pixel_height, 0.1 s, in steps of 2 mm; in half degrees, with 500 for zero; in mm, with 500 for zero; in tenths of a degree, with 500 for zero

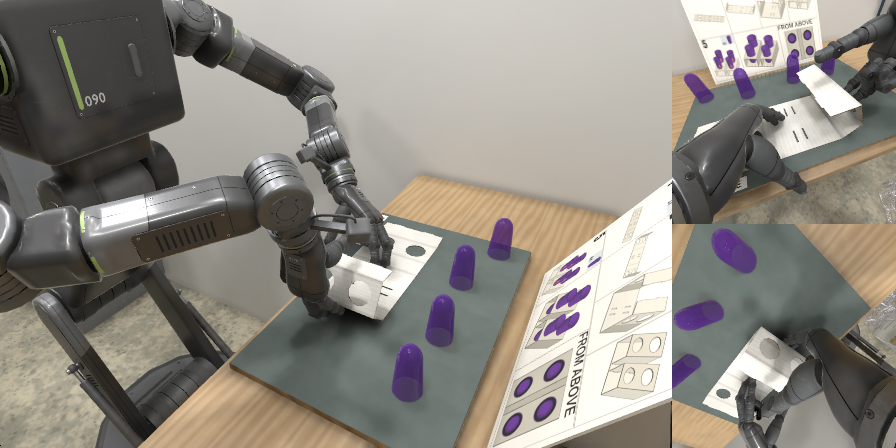R 0 421 552, 46 50 73, -26 86 -43, 96, tips 15 -12 123, 24 106 124, 6 106 126, -10 40 66, -21 39 60. L 14 480 671, -23 86 -45, -85 5 52, 96, tips 15 12 123, 24 -105 124, 6 -106 125, -10 -40 66, -21 -39 60. Base. Camera 1359, -1 52 86, 100 3 0

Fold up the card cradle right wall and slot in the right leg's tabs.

R346265472500500500500t500500500i500499500m500498500r500500500l500500500 L347262435503500504500t500500500i500500500m496508502r500500500l500500500 B500500500
